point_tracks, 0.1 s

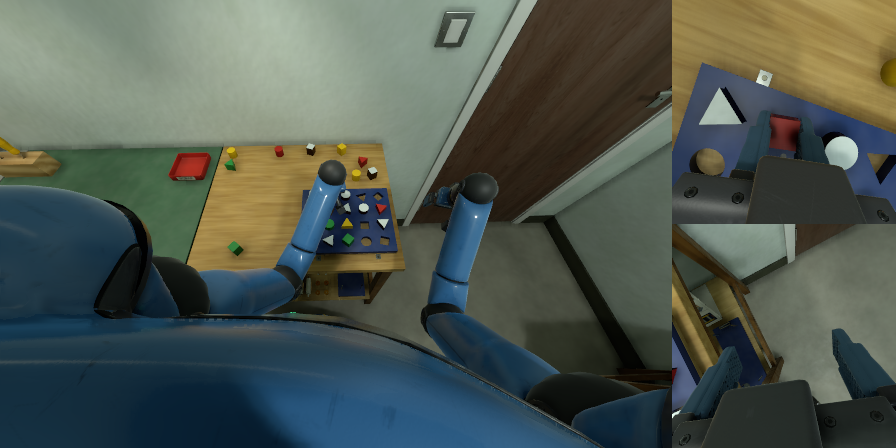R 349 -60 733, 11 8 99, 97 22 -13, 94. L -27 -113 825, -8 10 99, 98 -18 10, 28. Base. Camera 1486, 0 -50 -87
0: (457.2, 197.3, 0.614)
1: (423.9, 201.0, 0.741)
2: (459.7, 208.3, 0.726)
10: (329.4, 183.5, 0.706)
11: (334.0, 191.4, 0.827)
12: (321.2, 193.5, 0.823)
base: (0.000, 0.000, 0.000)

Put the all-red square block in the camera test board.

0: (457.2, 197.3, 0.614)
1: (423.9, 200.9, 0.741)
2: (459.7, 208.2, 0.726)
10: (329.4, 183.6, 0.706)
11: (336.0, 191.2, 0.828)
12: (319.2, 194.0, 0.822)
